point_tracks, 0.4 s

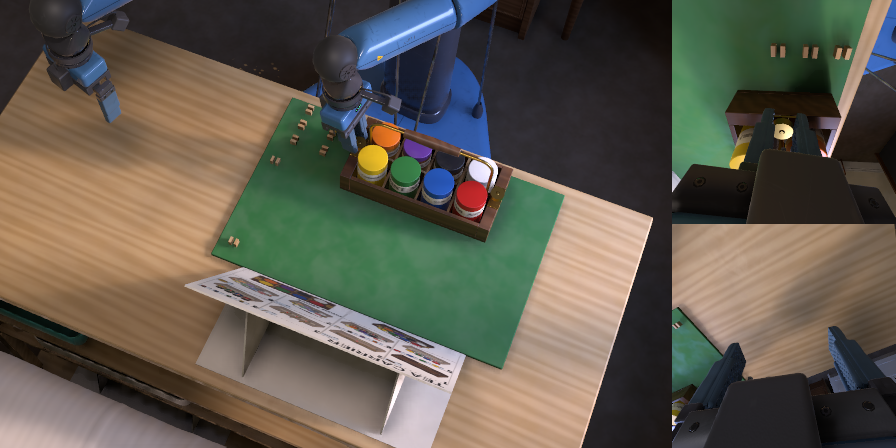R -409 -214 1633, 0 43 90, -76 -59 28, 94. L 33 -154 1773, 15 51 85, 53 -77 36, 23. Base. Camera 1614, 0 -43 -90
0: (72.0, 52.2, 1.525)
1: (113.3, 113.6, 1.617)
2: (66.0, 75.9, 1.649)
10: (344.0, 97.0, 1.671)
11: (359.7, 129.1, 1.781)
12: (347.2, 146.6, 1.765)
base: (0.000, 0.000, 0.000)

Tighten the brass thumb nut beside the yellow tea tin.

0: (72.1, 52.4, 1.525)
1: (113.3, 113.8, 1.617)
2: (66.0, 76.1, 1.649)
10: (346.1, 94.8, 1.673)
11: (361.0, 131.0, 1.779)
12: (347.1, 143.7, 1.768)
